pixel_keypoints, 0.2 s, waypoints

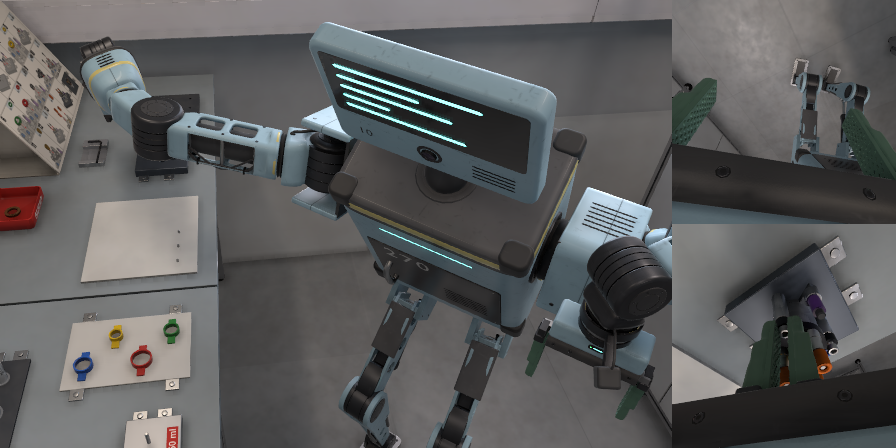R -477 -218 1530, 18 71 68, 20 -70 68, 9. L 318 215 838, -3 75 66, -85 -37 38, 110. Base. Camera 951, 3 -75 -66

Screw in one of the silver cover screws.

R283301501299371498307356504 L766654500
